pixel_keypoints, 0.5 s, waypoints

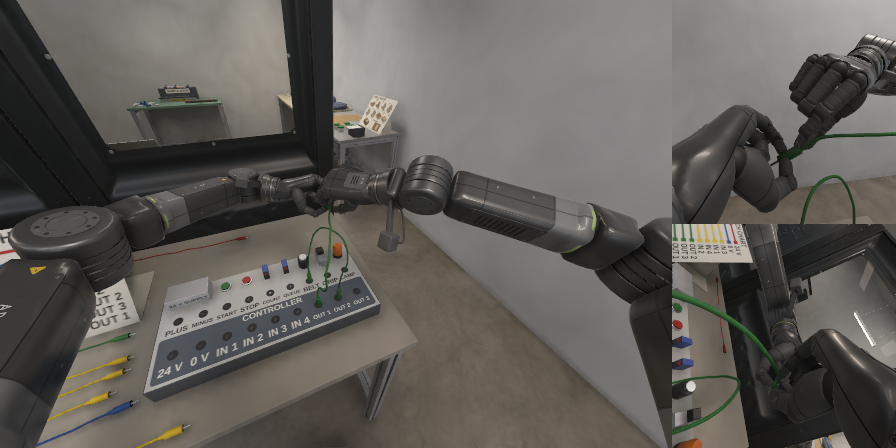R -14 -42 507, -28 25 93, -89 -43 -15, 7, tips 15 31 123, 16 62 125, 6 44 74, -10 40 65, -21 39 59. L -13 -35 546, 72 69 4, -69 72 -1, 0, tips 18 -35 106, 19 -56 108, 6 -45 63, -10 -43 56, -22 -41 51. Base. Head 0 34. Camera 1382, 0 -79 -61

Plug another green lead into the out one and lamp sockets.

R510440502499477502486467500t500499501i500501501m500500500r500500501l500500501 L458426500492479500496475500t501486493i503516488m500500501r500501501l500500500 B500500500 E500500
